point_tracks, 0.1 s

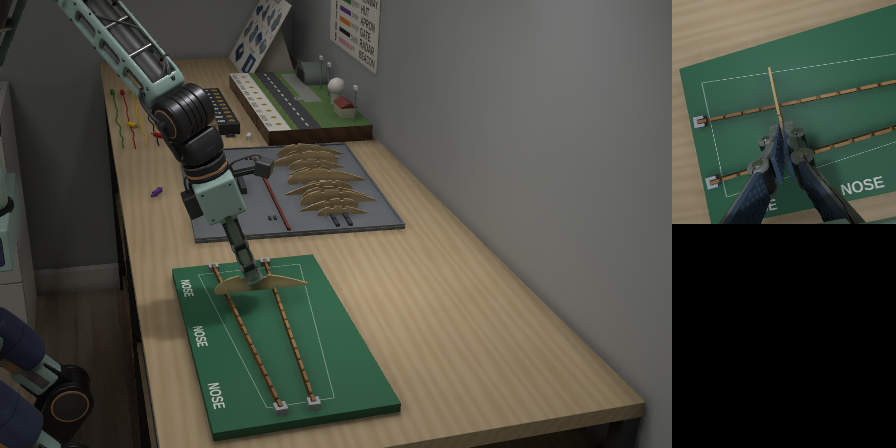R -134 75 1304, 29 82 49, 29 42 -86, 2. Base. Camera 1537, 3 -91 -42
0: (222.8, 206.9, 1.245)
1: (248.4, 267.2, 1.314)
2: (251.2, 273.7, 1.295)
base: (0.000, 0.000, 0.000)

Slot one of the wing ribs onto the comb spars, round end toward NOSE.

0: (222.6, 209.2, 1.247)
1: (248.4, 269.7, 1.314)
2: (250.9, 275.6, 1.297)
